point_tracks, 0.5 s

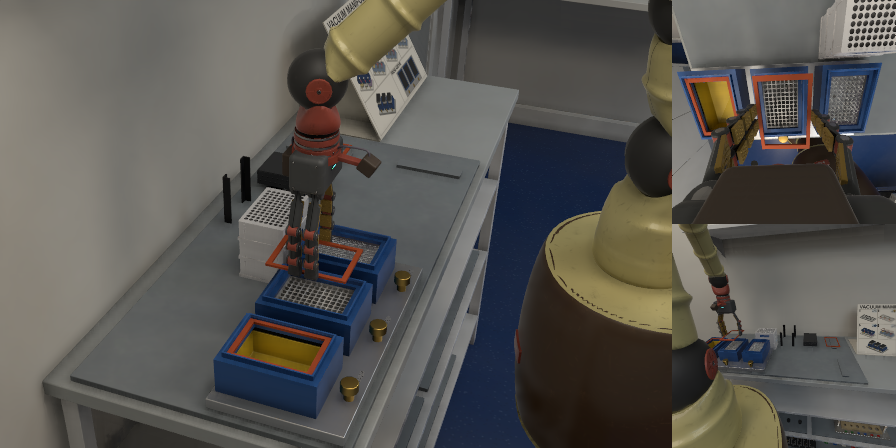R -32 39 1290, -3 84 54, 33 -50 80, 85. Base. Camera 1752, 3 -85 -53
0: (315.1, 180.3, 1.225)
1: (301.4, 267.7, 1.249)
2: (325.7, 231.2, 1.332)
base: (0.000, 0.000, 0.000)

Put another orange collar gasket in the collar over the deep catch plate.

0: (314.7, 205.8, 1.236)
1: (301.7, 290.9, 1.261)
2: (324.4, 255.7, 1.340)
